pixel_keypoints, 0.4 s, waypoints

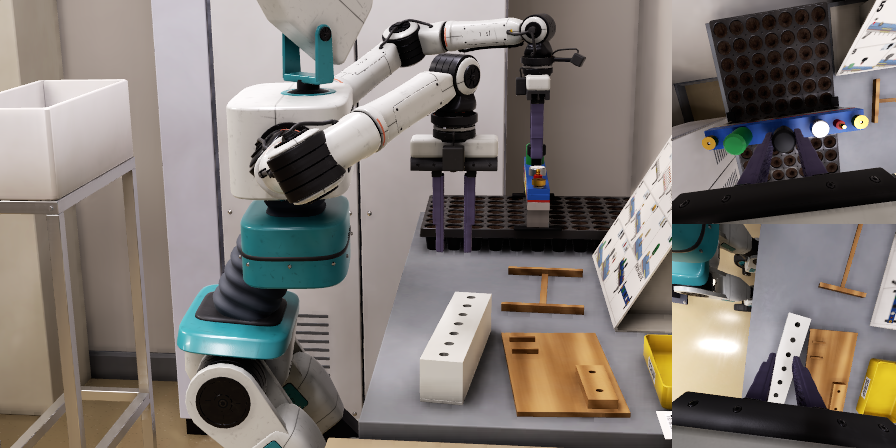R 182 29 1612, 3 97 26, 99 1 -14, 30. L 430 -157 2248, 3 97 25, -15 26 -96, 38. Base. Camera 615, -3 -97 -25

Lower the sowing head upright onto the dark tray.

R616413500600527500632527500 L699306499698394496696384503 B500500500
